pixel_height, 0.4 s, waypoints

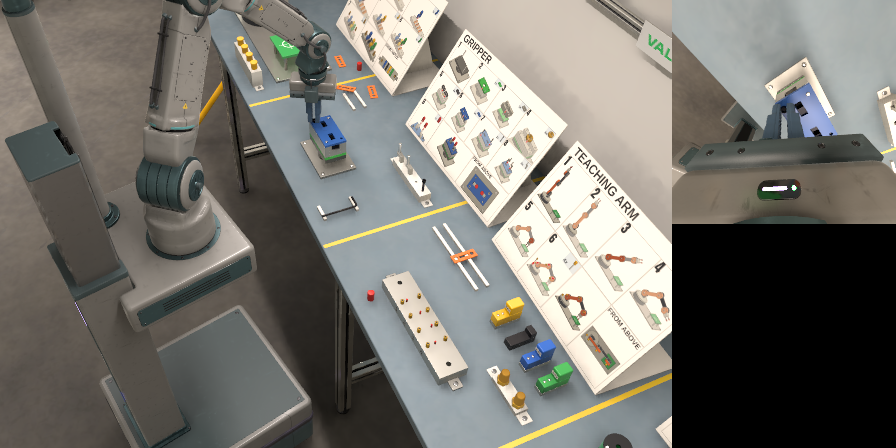R -56 1052 1332, -1 100 1, 99 1 -10, 8. Base. Camera 1160, 0 74 67, 100 0 0

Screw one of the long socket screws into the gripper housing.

R313116107500574500492 B500500500
